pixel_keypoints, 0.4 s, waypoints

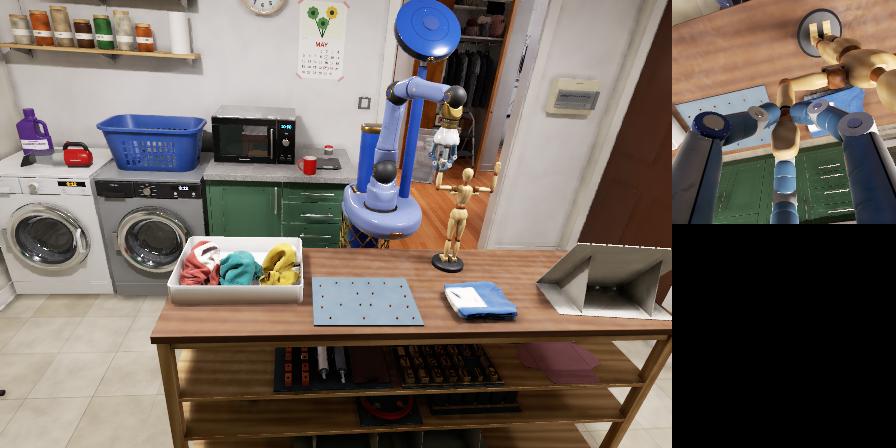R 385 -207 1481, -7 89 46, 78 34 -53, 10, tips 0 -12 146, 12 8 146, -10 7 145. Base. Camera 860, 7 -90 -44

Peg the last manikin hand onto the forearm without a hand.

R610368501598413503609418499t500499500i501501500m499501500 B500500500
